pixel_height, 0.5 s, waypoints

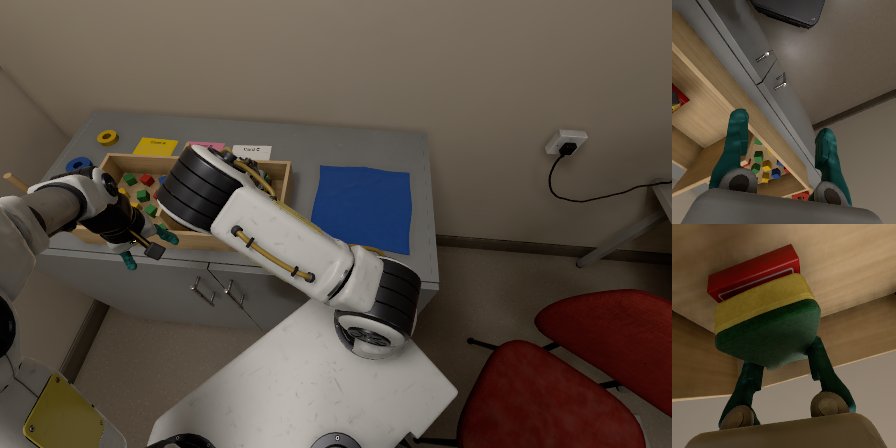R -224 686 557, -3 82 58, -99 -9 8, 44. L -365 559 275, 0 100 0, -77 0 -64, 72. Camera 756, 0 86 52, 100 0 0

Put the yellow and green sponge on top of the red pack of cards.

R255182061500500500528 L151250197500500500500
